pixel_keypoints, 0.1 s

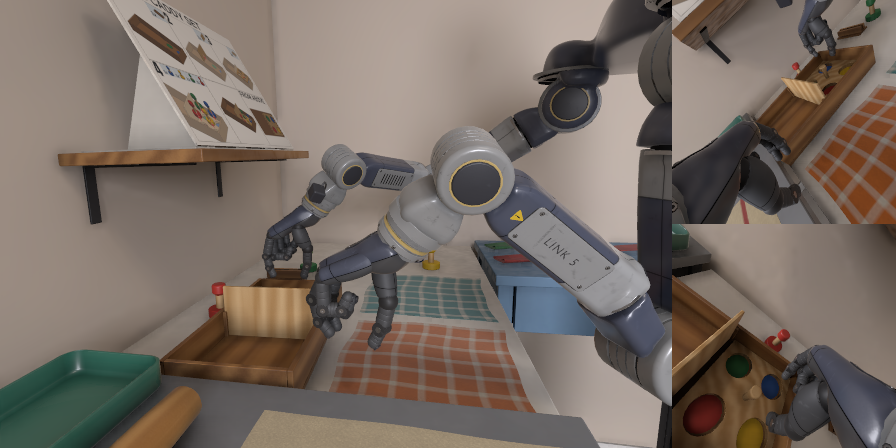R -96 96 778, 2 98 20, -98 -2 20, 32, tips 15 14 124, 15 79 126, 6 43 74, -10 40 66, -21 39 59. L 21 130 473, -6 97 23, 86 16 -48, 41, tips 15 -19 124, 23 -75 125, 6 -75 125, -10 -40 66, -22 -39 60. Base. Camera 1114, -3 -98 -17

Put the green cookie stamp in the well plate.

R453474570466557567445556565t500500500i500500500m500500499r500500500l500500499 L523515501541668499494645503t500500500i500500500m500500500r500500499l500500501 B500500500
